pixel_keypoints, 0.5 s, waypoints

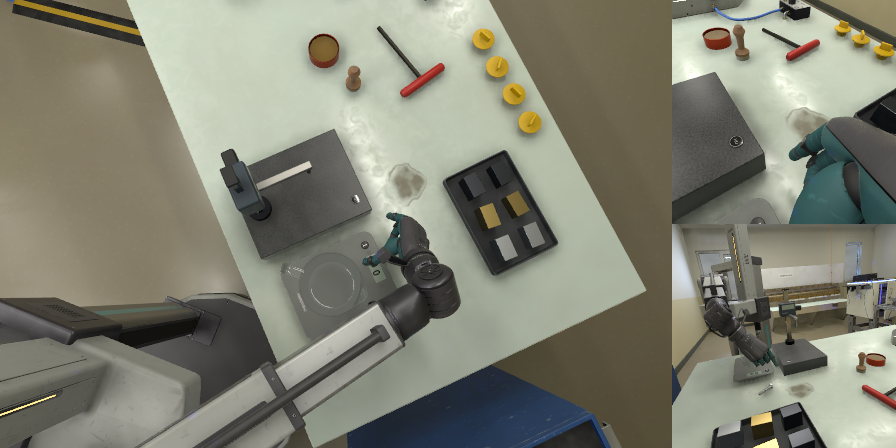R 89 28 950, -55 10 83, 44 -81 38, 64, tips 15 -10 122, 16 103 119, 6 36 87, -9 32 78, -19 32 71. Camera 1033, 0 -15 -99

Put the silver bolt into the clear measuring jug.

R601510505568533531584500511t500517494i499481494m500500500r500500500l500500501
